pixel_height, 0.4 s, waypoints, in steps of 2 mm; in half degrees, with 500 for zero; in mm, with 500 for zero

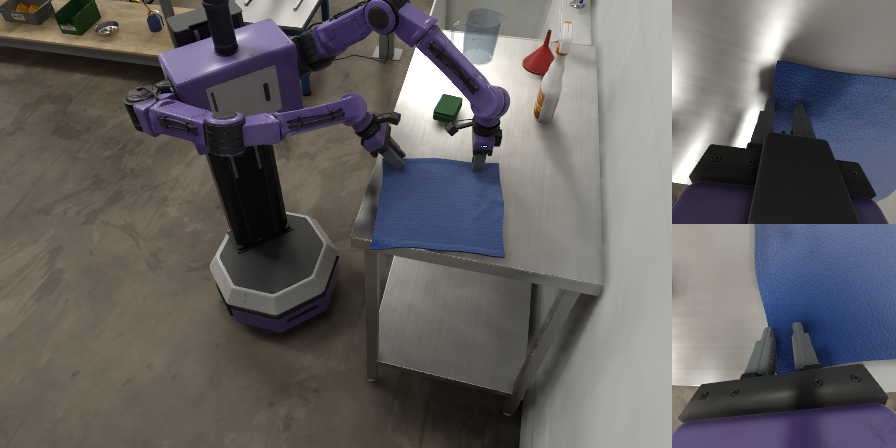R 120 1030 1089, 61 78 -9, -14 0 -99, 25. L 334 1035 1063, 0 100 0, -15 0 -99, 25. Camera 1951, -4 77 64, 100 5 0

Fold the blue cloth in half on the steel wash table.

R398159458500500500494 L477163457500500500494
